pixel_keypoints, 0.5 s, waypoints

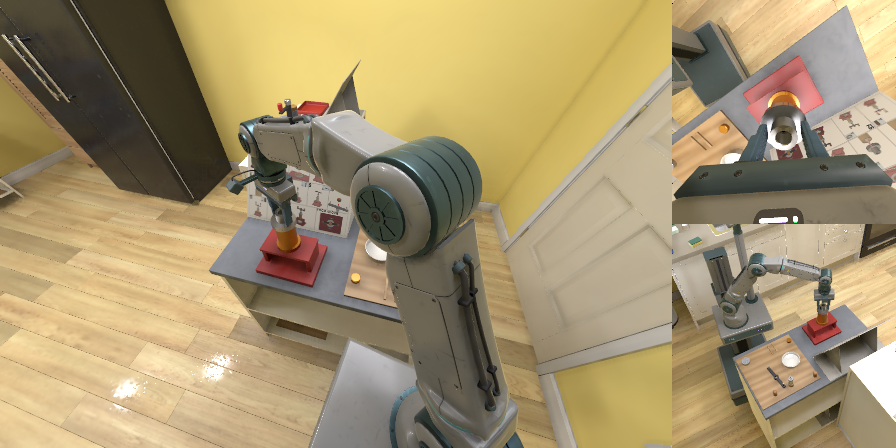R -148 -24 615, 0 67 74, -73 -51 46, 46. Camera 1464, 0 -67 -74

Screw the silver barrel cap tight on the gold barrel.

R437433500451492508440480492
